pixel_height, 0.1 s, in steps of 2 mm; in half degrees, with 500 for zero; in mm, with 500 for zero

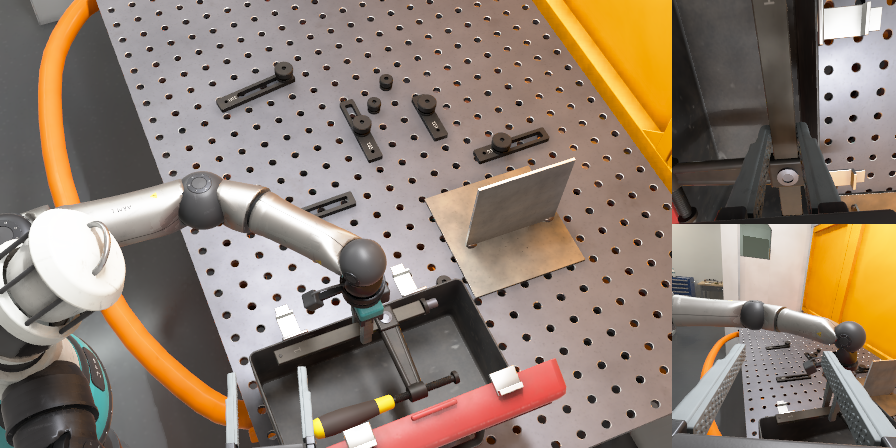R -86 1127 467, -9 7 99, 100 -1 9, 80. L 47 1395 671, 2 100 2, -37 -1 93, 25. Camera 2441, 0 85 53, 100 0 0

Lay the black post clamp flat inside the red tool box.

R266380657 L360334510499500499476
